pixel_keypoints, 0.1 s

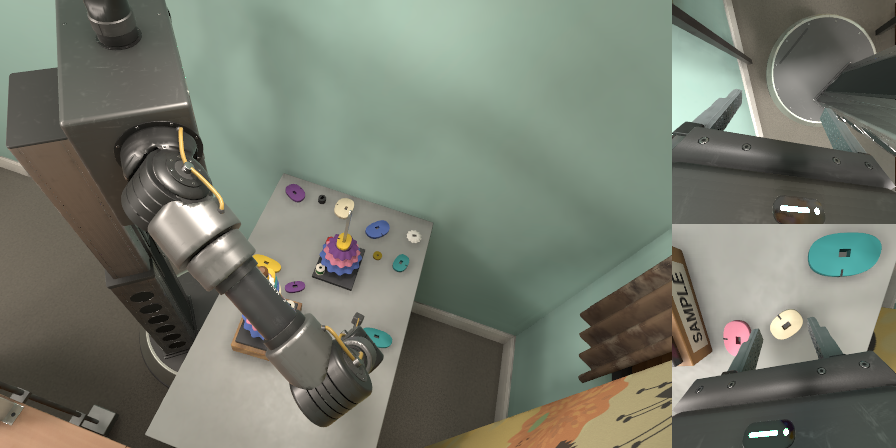R 18 355 1164, -7 34 94, 99 11 4, 63. L -487 12 1475, 26 60 76, -67 68 -31, 110. Base. Camera 1967, 9 -53 -84

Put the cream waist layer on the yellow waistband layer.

R504699492493684503519701491 L339471500 B500500500
